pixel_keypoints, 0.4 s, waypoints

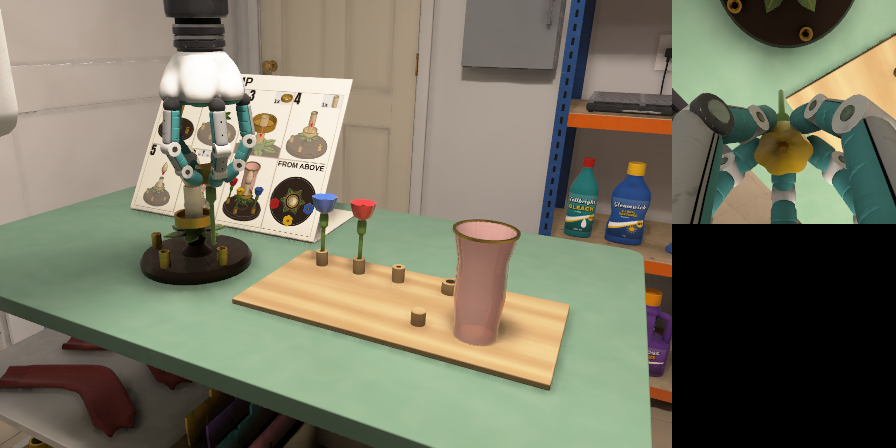R -161 -67 699, 0 93 36, 92 15 -37, 25, tips 0 -21 146, 20 -7 146, 13 16 147, -12 16 146, -20 -6 146. Base. Camera 338, 1 -95 -33

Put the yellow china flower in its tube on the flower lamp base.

R316283561316417551336419568t500513494i485505492m488485491r511486491l517505491 B500500500
